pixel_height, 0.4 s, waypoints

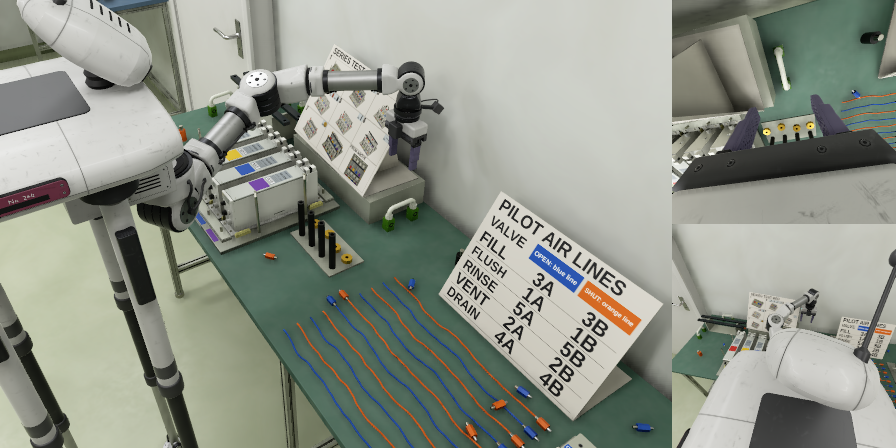R 179 854 1306, -1 100 0, 56 1 -83, 72. Base. Camera 1082, 0 64 77, 100 -1 0

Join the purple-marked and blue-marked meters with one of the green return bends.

R399193110500500499500 B500500500
